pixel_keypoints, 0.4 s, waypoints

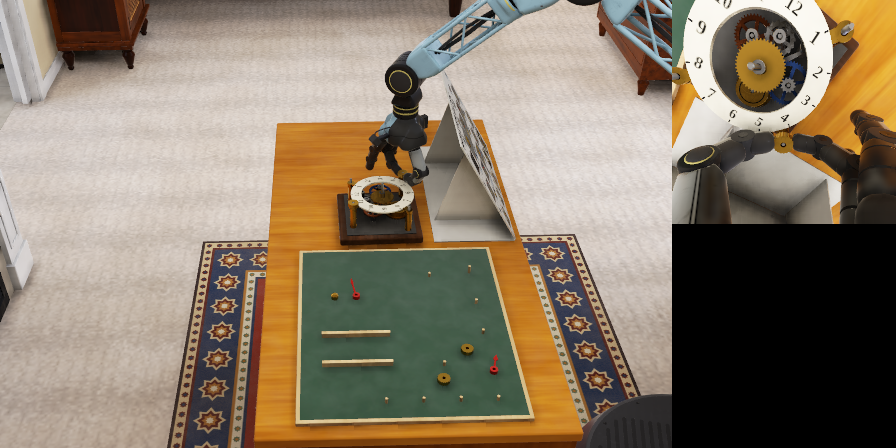R 163 -115 1993, 1 80 60, -55 -50 67, 18, tips 0 -23 157, 30 95 176, 0 19 160, -30 94 176. Camera 1205, -1 -79 -61

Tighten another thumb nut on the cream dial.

R567365500571435498559422501t500498500i500500500m500501500r500500500
